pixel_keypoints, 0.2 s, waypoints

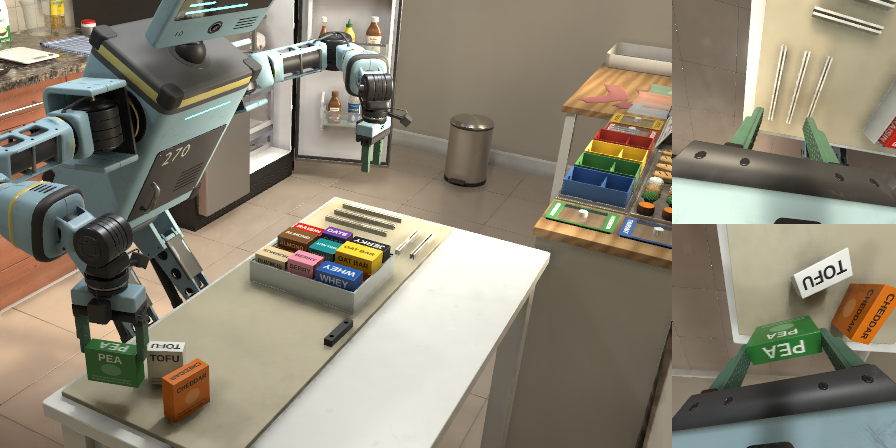R -379 213 1277, -5 90 43, 98 12 -15, 92. L 93 -160 1989, -5 90 43, -48 35 -80, 56. Base. Camera 876, 5 -90 -43

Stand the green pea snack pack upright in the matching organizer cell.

R280555493258642493313654494 L537345500
